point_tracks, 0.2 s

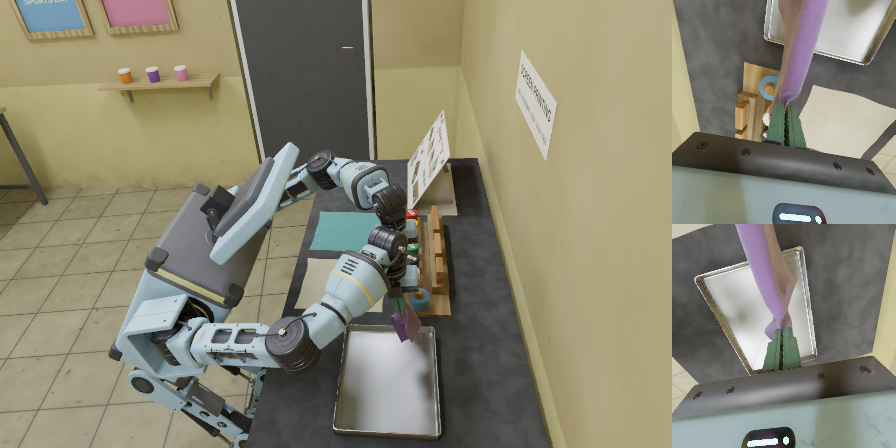R 162 213 1229, 21 80 55, 97 -10 -23, 2. L 184 103 1377, 22 80 56, -97 11 23, 3. Base. Camera 1112, -9 -81 -58
0: (392.3, 271.6, 1.162)
1: (394.9, 307.4, 1.231)
2: (403.6, 306.9, 1.226)
10: (393.6, 225.7, 1.309)
11: (396.0, 259.7, 1.379)
12: (404.1, 259.0, 1.374)
base: (0.000, 0.000, 0.000)

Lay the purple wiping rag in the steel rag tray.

0: (392.2, 271.3, 1.163)
1: (395.0, 307.1, 1.232)
2: (403.5, 306.6, 1.227)
10: (393.5, 225.5, 1.310)
11: (395.6, 259.5, 1.380)
12: (404.4, 258.7, 1.375)
base: (0.004, -0.024, 0.000)
